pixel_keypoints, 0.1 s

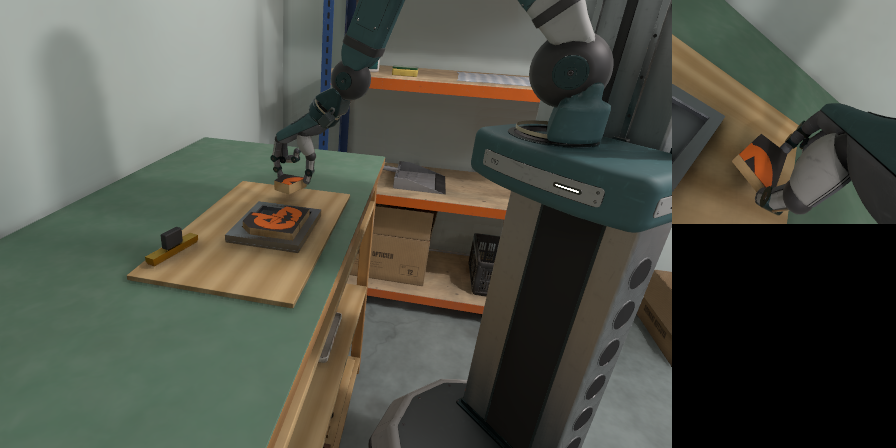R -92 -105 958, -5 90 43, -91 -22 35, 31, tips 15 15 125, 15 78 126, 6 43 68. Base. Camera 378, 5 -90 -42

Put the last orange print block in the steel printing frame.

R450333447458424452441419445t501511499i501489499m500500498 B500500500
